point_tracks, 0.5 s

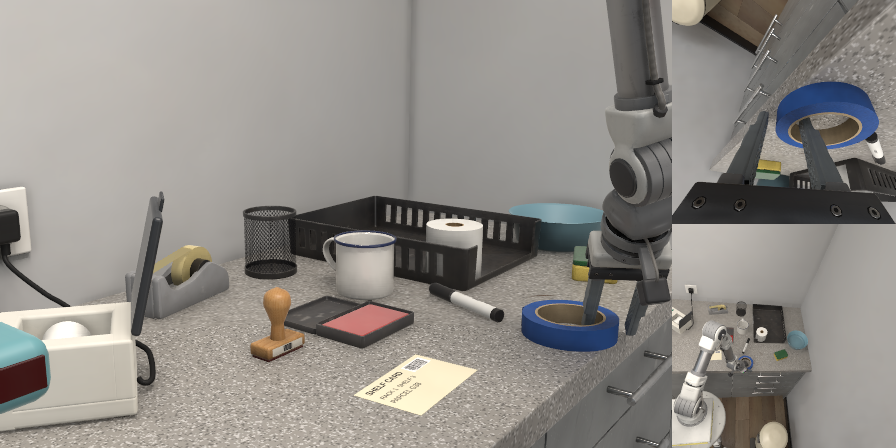R 328 119 905, 8 71 70, -99 -3 15, 38. Camera 333, 0 -98 -22
0: (627.3, 253.6, 0.822)
1: (634.2, 323.4, 0.901)
2: (583.4, 320.9, 0.910)

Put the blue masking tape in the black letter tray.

0: (627.2, 253.5, 0.822)
1: (627.1, 323.1, 0.902)
2: (590.3, 321.2, 0.909)
